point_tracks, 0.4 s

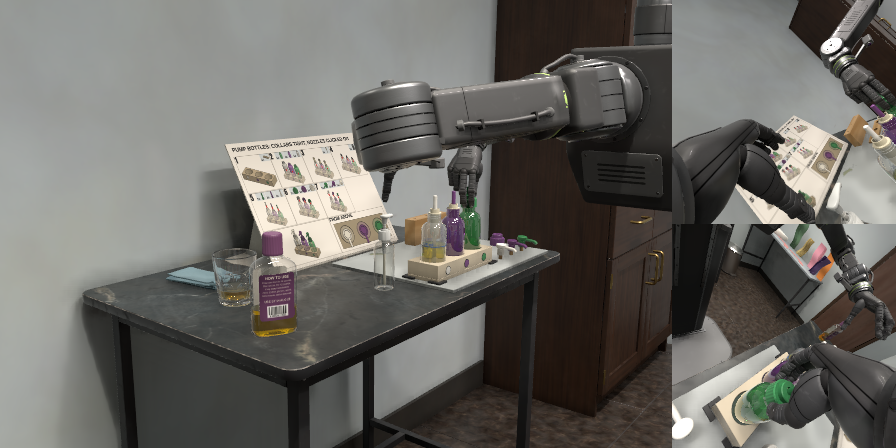R 285 -50 1479, 2 97 22, -41 21 -89, 26, tips 12 19 104, 20 57 105, 5 59 105, -8 35 49, -18 34 44. L 85 -86 1293, -7 62 78, 10 78 -62, 80, tips 13 7 104, 18 -86 105, 3 -85 106, -11 -86 103, -24 -86 87. Base. Camera 397, -1 -98 -20
0: (470.7, 143.1, 1.453)
1: (471.9, 197.7, 1.500)
2: (466.8, 201.6, 1.459)
3: (0.012, 0.019, 0.104)
4: (0.020, 0.057, 0.105)
5: (0.005, 0.059, 0.105)
6: (-0.008, 0.035, 0.049)
7: (-0.018, 0.034, 0.044)
10: (389.2, 129.2, 1.200)
11: (384.7, 196.8, 1.262)
12: (377.4, 156.9, 1.324)
13: (0.013, 0.007, 0.104)
14: (0.018, -0.086, 0.105)
15: (0.003, -0.085, 0.106)
16: (-0.011, -0.086, 0.103)
17: (-0.024, -0.086, 0.087)
base: (0.000, 0.000, 0.000)

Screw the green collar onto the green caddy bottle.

0: (470.8, 142.0, 1.452)
1: (469.5, 197.6, 1.491)
2: (469.0, 200.0, 1.462)
3: (0.014, 0.039, 0.099)
4: (0.019, 0.050, 0.103)
5: (0.005, 0.047, 0.101)
6: (-0.008, 0.036, 0.047)
7: (-0.018, 0.035, 0.043)
10: (389.2, 129.2, 1.199)
11: (384.8, 196.7, 1.261)
12: (377.4, 156.8, 1.323)
13: (0.013, 0.007, 0.105)
15: (0.004, -0.086, 0.106)
16: (-0.011, -0.086, 0.102)
17: (-0.023, -0.086, 0.087)
